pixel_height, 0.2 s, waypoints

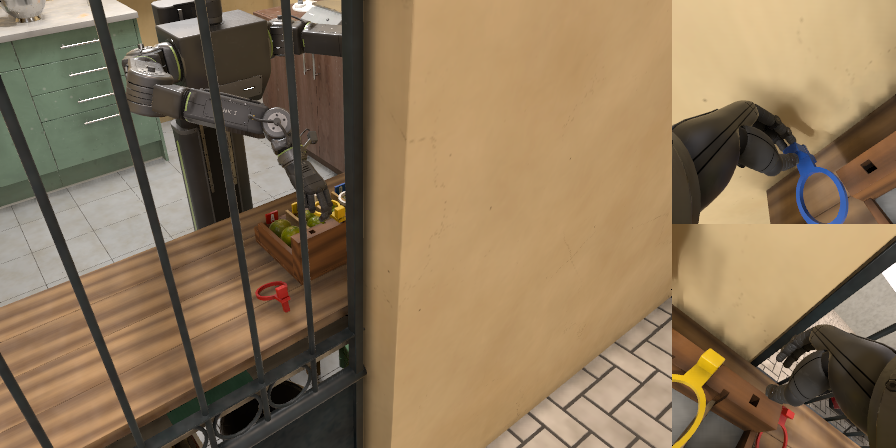R -57 656 981, 7 99 -9, 58 -11 -80, 31, tips 13 17 104, 20 61 105, 6 61 106, -8 34 56, -18 33 50. L 169 638 1124, 7 99 -10, -58 12 80, 9, tips 13 -27 104, 21 -48 105, 6 -49 105, -8 -33 49, -18 -33 44. Base. Camera 841, -2 57 82, 100 3 0

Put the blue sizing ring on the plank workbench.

R330196199505500504499t500499500i500500500r500500500l500500500 L429188147491500493491t501485495i498508497m499507497r500500500l500500499 B500500500
